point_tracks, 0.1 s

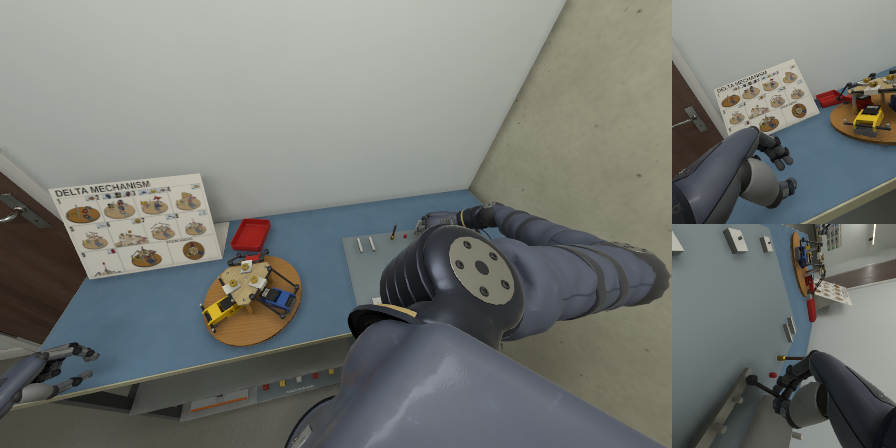R 327 27 814, -8 13 99, -99 11 -10, 2, tips 15 37 124, 24 54 125, 6 54 125, -10 40 59, -20 39 54. L -544 310 488, 27 34 90, 19 90 -40, 16, tips 15 -31 124, 24 -62 125, 6 -63 125, -10 -40 66, -21 -39 59. Base. Head -55 46. Camera 666, 0 -70 -72
0: (443.5, 226.4, 0.695)
1: (427.9, 230.0, 0.815)
2: (422.1, 230.7, 0.813)
3: (0.015, 0.037, 0.124)
4: (0.024, 0.054, 0.125)
5: (0.006, 0.054, 0.125)
6: (-0.010, 0.040, 0.059)
7: (-0.020, 0.039, 0.054)
10: (-5.1, 381.4, 0.380)
11: (83.0, 374.9, 0.480)
12: (87.2, 355.8, 0.495)
13: (0.015, -0.031, 0.124)
14: (0.024, -0.062, 0.125)
15: (0.006, -0.063, 0.125)
16: (-0.010, -0.040, 0.066)
17: (-0.021, -0.039, 0.059)
base: (0.000, 0.000, 0.000)
head: (-0.968, 0.798)

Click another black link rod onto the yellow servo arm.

0: (444.2, 225.0, 0.691)
1: (428.1, 228.9, 0.811)
2: (422.8, 229.5, 0.809)
3: (0.016, 0.046, 0.121)
4: (0.023, 0.049, 0.124)
5: (0.006, 0.050, 0.123)
7: (-0.020, 0.040, 0.054)
10: (-5.1, 381.4, 0.380)
11: (82.9, 375.1, 0.480)
12: (87.2, 355.7, 0.495)
13: (0.015, -0.031, 0.125)
14: (0.024, -0.063, 0.125)
